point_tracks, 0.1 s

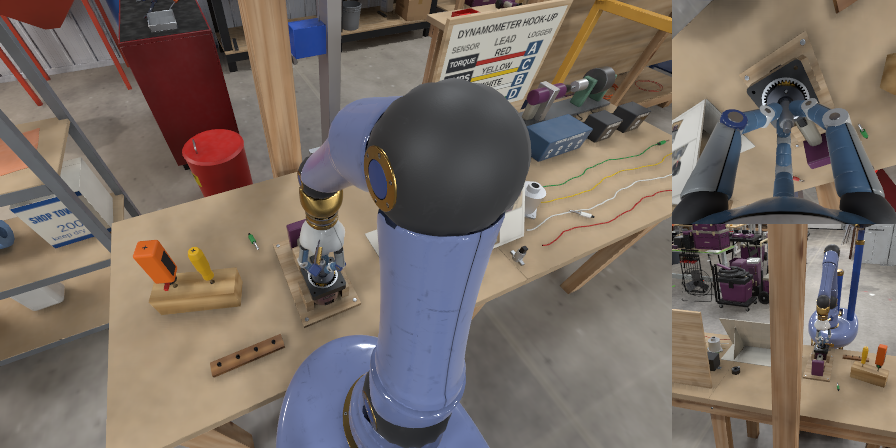R -27 91 696, -1 67 74, -81 -44 39, 9, tips 0 -11 146, 14 7 146, -10 6 146. Base. Camera 733, 0 -64 -77
0: (321.4, 228.5, 0.608)
1: (327.9, 267.8, 0.691)
2: (317.4, 261.3, 0.702)
3: (0.000, -0.011, 0.146)
4: (0.014, 0.007, 0.146)
5: (-0.010, 0.006, 0.146)
base: (0.000, 0.000, 0.000)

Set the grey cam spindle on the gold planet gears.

0: (321.5, 228.6, 0.608)
1: (328.5, 268.3, 0.690)
2: (316.6, 260.9, 0.703)
3: (0.000, -0.013, 0.146)
4: (0.016, 0.009, 0.146)
5: (-0.012, 0.007, 0.146)
